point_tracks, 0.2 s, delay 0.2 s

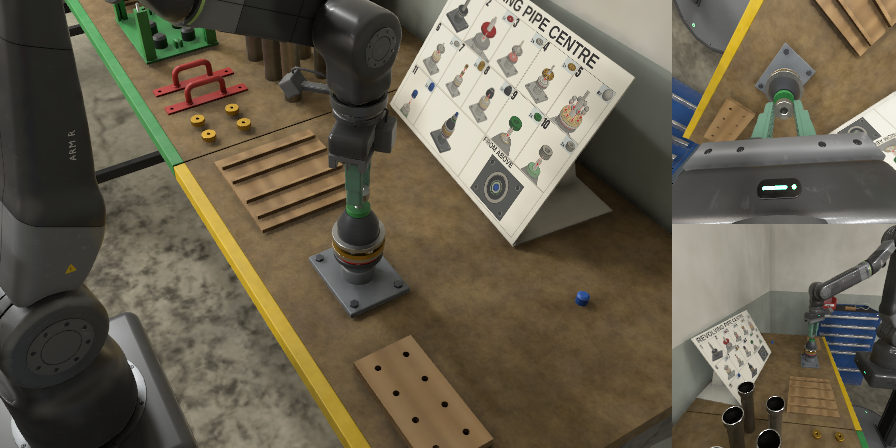R 30 -48 963, 2 72 69, 28 -67 69, 27. Base. Camera 809, -2 -72 -69
0: (357.7, 112.1, 0.880)
1: (352.7, 198.1, 0.947)
2: (361.8, 175.9, 0.979)
base: (0.000, 0.000, 0.000)

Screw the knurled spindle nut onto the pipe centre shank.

0: (357.9, 113.7, 0.882)
1: (354.0, 197.1, 0.952)
2: (361.2, 179.5, 0.978)
